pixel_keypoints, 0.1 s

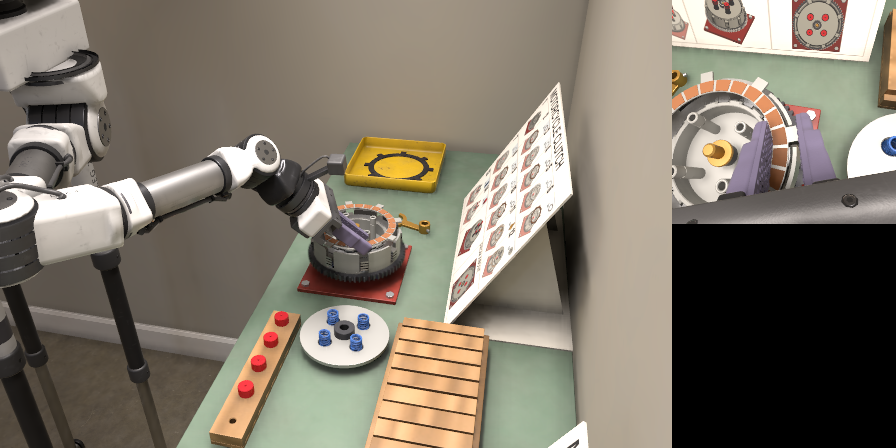R 40 27 1052, 72 53 44, 14 52 -84, 22. Base. Camera 685, -3 -85 -53

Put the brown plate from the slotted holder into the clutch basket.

R469468506524523497526533514
